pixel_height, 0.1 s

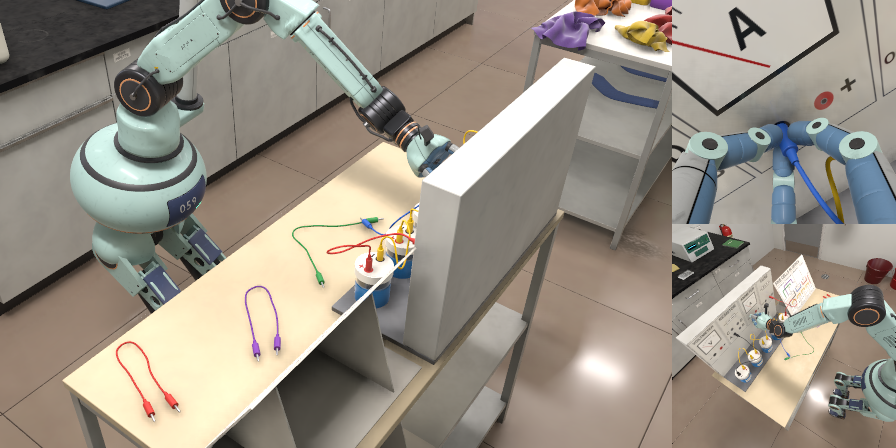R 273 766 1101, 65 32 -69, -56 81 -16, 7, tips 0 -10 144, 11 6 145, -10 6 145. Base. Camera 984, 1 61 79, 100 -2 0

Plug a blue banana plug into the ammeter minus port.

R467191217500500500501t500517489i476488483m523487483 B500500500
